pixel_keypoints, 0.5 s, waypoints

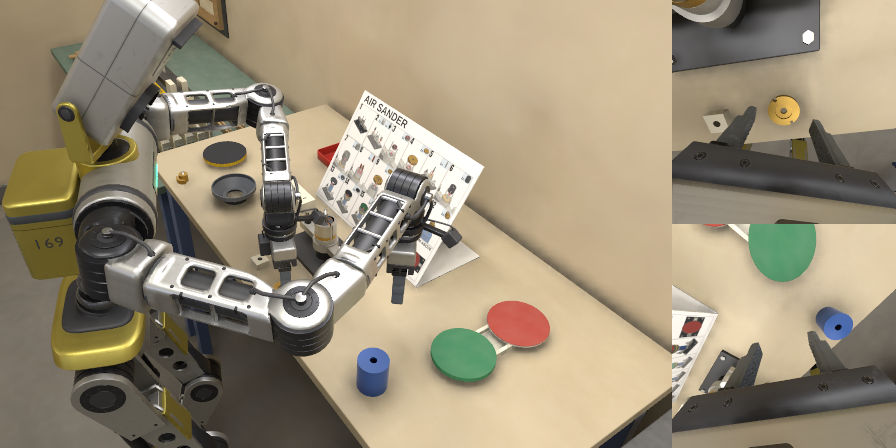R 115 109 1115, 0 79 62, -13 61 -78, 64. L -113 112 1299, -1 79 62, 22 61 -77, 75. Base. Camera 934, 0 -79 -62

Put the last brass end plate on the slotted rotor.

R566511500 L445529516450615515444571515 B500500500
